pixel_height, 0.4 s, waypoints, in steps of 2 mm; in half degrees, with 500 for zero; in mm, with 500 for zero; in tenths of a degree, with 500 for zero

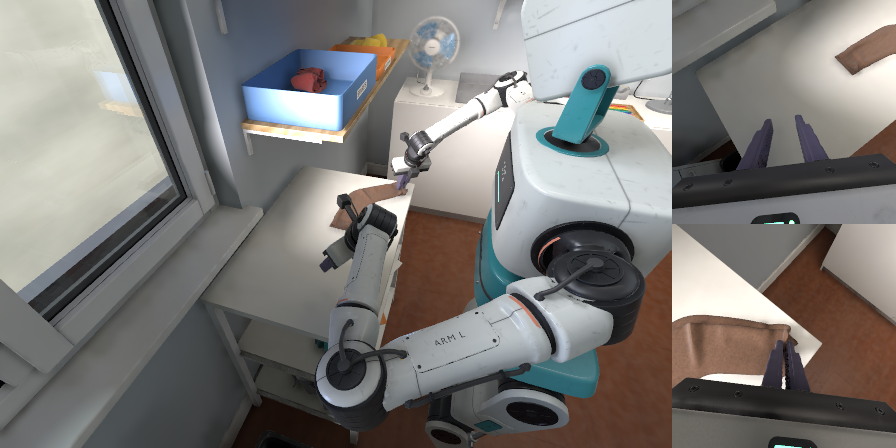R 233 746 1062, -9 91 40, 97 0 22, 6. L -26 636 574, -36 85 39, 73 0 68, 40. Base. Camera 1545, -2 66 75, 100 2 0

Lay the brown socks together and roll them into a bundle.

R391174429508497495499 L331261454 B500500500
